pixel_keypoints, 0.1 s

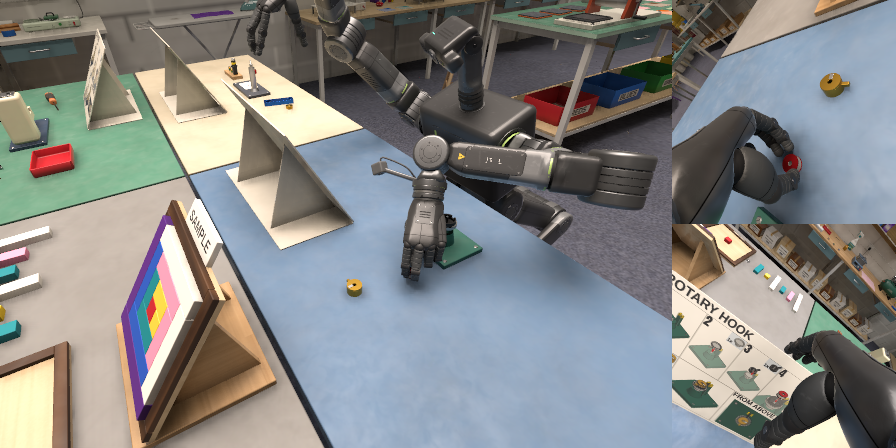R -126 -412 897, 3 80 61, -86 33 -39, 96, tips 15 -12 123, 21 106 124, 4 106 125, -13 107 122, -28 104 102. L 153 85 784, 2 82 58, 24 -56 79, 23, tips 16 -30 123, 24 -67 125, 6 -68 124, -10 -40 65, -21 -39 59. Base. Camera 568, -3 -80 -60

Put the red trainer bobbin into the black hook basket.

R438146500 L580491504575553508573577500t499506501i500497500m500499500r500500500l500501501 B500500500
